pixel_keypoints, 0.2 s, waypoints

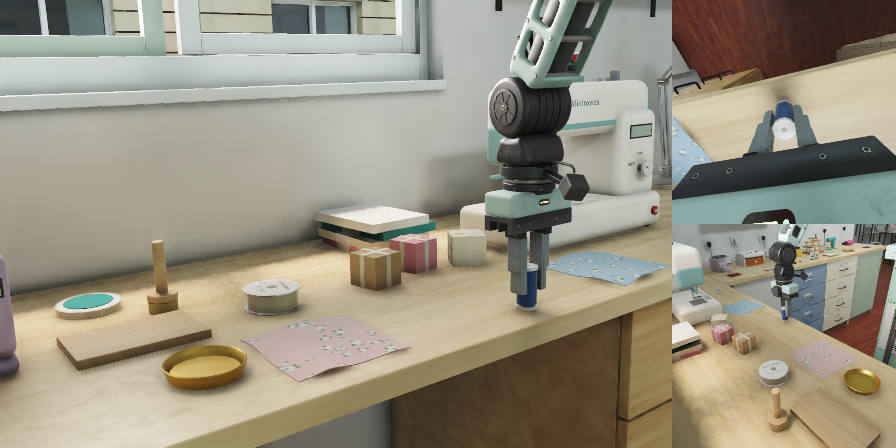R 248 74 879, 5 98 19, -83 14 -55, 26. Camera 293, -4 -98 -19

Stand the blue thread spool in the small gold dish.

R674372473684511473662519475
